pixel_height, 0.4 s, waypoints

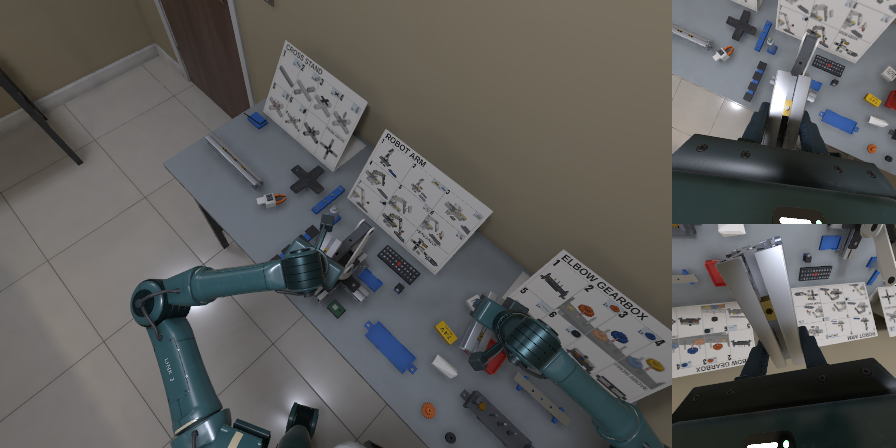R 361 745 183, 14 88 45, -85 -12 51, 40. L 6 749 298, 15 88 46, 84 14 -53, 40. Base. Camera 1158, 5 89 45, 100 -5 0

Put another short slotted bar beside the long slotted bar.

R487310414500500500487 L320257410500500500486 B507516497
